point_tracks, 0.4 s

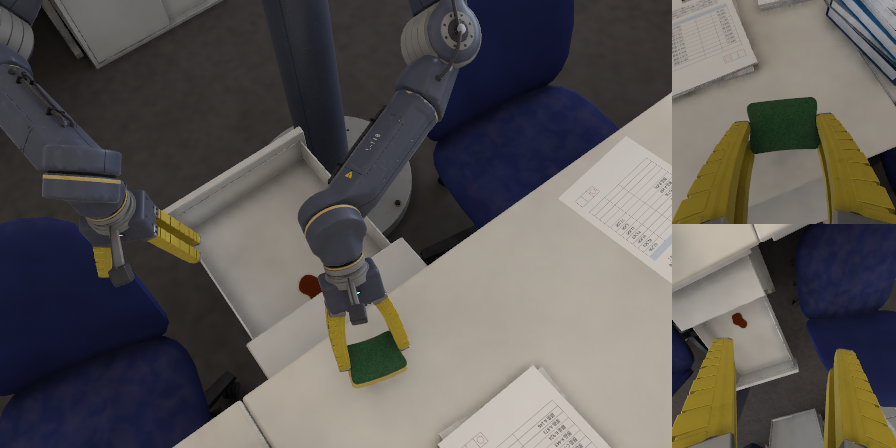R -289 54 966, 10 49 87, -99 16 2, 110. L 59 208 1003, 27 88 40, -94 33 -7, 78. Camera 1751, -10 -49 -87
0: (119.9, 220.1, 0.861)
1: (191.5, 250.9, 0.964)
2: (110.3, 264.3, 0.967)
10: (351.7, 289.0, 0.955)
11: (342.6, 360.8, 0.999)
12: (399.3, 340.1, 1.006)

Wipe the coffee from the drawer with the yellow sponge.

0: (119.9, 220.1, 0.861)
1: (191.5, 251.0, 0.964)
2: (110.3, 264.3, 0.967)
10: (351.0, 287.4, 0.952)
11: (342.3, 359.3, 0.996)
12: (398.3, 338.8, 1.003)
